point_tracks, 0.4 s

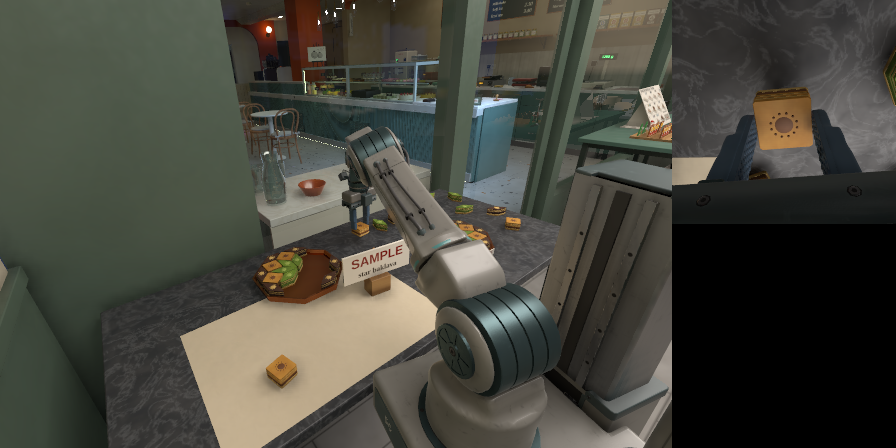R 80 -3 1094, 6 89 44, 77 -32 55, 44. Base. Camera 1415, -6 -90 -44
0: (358.0, 188.4, 1.041)
1: (351.9, 225.2, 1.077)
2: (365.8, 219.1, 1.112)
base: (0.000, 0.000, 0.000)

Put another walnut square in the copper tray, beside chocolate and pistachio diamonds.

0: (332.9, 187.1, 0.986)
1: (327.6, 225.7, 1.024)
2: (342.6, 219.9, 1.055)
base: (0.000, 0.000, 0.001)
